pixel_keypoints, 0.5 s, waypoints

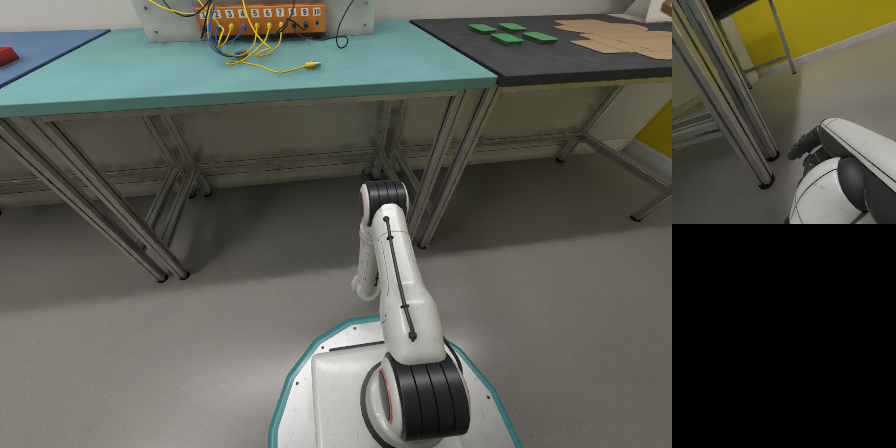R 244 142 1115, 2 -24 97, 100 2 -1, 94, tips 23 -11 176, 21 146 177, 9 62 105, -14 57 94, -30 55 85. Base. Head -8 49. Camera 1073, 0 -66 -75

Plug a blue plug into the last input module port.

R558560509541543507563545508t498508500i500493501m500500500r500500500l500500500 B500500500 E501500
